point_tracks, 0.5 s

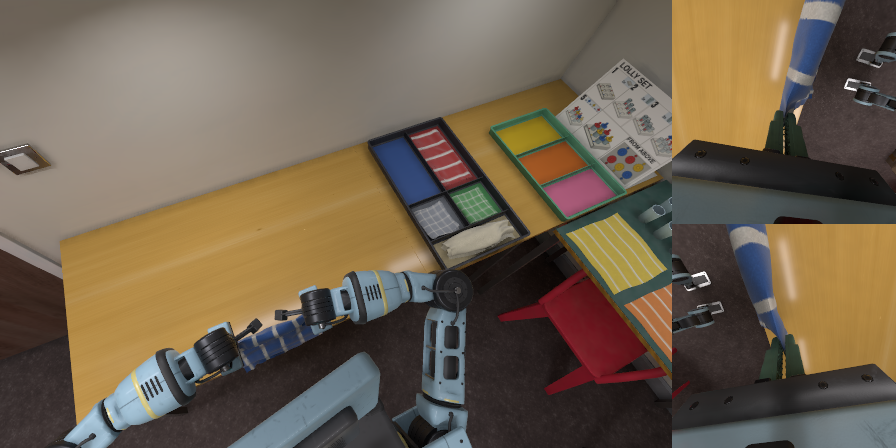R -65 244 960, -12 30 95, -39 -89 23, 6. L -272 322 911, -12 30 95, 39 89 -23, 4. Base. Camera 1943, 4 -46 -89
0: (314.4, 308.4, 0.846)
1: (313.4, 315.6, 0.957)
2: (309.8, 306.6, 0.963)
10: (223.3, 347.3, 0.798)
11: (233.3, 349.8, 0.909)
12: (230.3, 340.8, 0.914)
base: (0.000, 0.000, 0.000)

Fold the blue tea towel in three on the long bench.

0: (309.0, 295.3, 0.884)
1: (308.8, 304.1, 0.994)
2: (305.7, 296.3, 1.000)
10: (220.9, 332.4, 0.835)
11: (230.9, 337.1, 0.945)
12: (228.3, 329.3, 0.950)
